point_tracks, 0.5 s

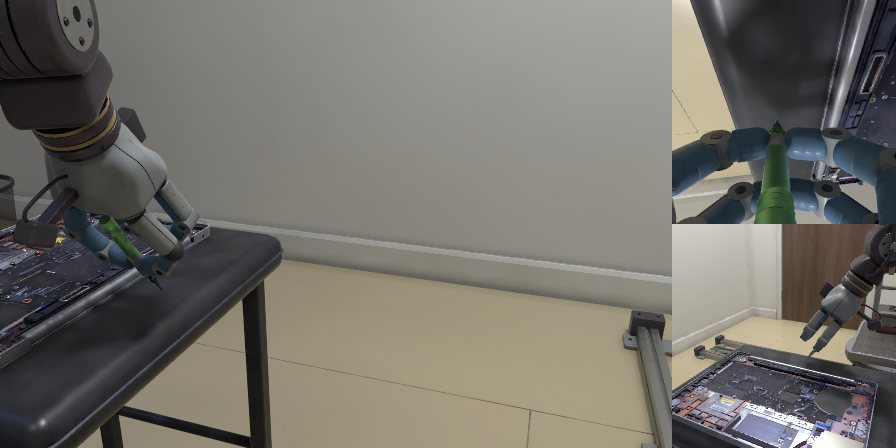R -180 27 581, 9 63 77, -94 -21 28, 5, tips 19 -14 131, 18 7 131, -18 5 133, -18 -5 134. Camera 751, 0 -94 -34
0: (98.2, 162.2, 0.488)
1: (158.6, 253.9, 0.577)
2: (136.2, 247.9, 0.584)
3: (0.019, -0.014, 0.131)
4: (0.018, 0.007, 0.131)
5: (-0.018, 0.005, 0.133)
6: (-0.018, -0.005, 0.134)

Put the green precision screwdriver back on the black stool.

0: (99.3, 171.9, 0.488)
1: (152.5, 267.8, 0.573)
2: (134.6, 263.1, 0.579)
3: (0.018, -0.007, 0.128)
4: (0.018, -0.005, 0.123)
5: (-0.018, -0.010, 0.123)
6: (-0.018, 0.011, 0.124)
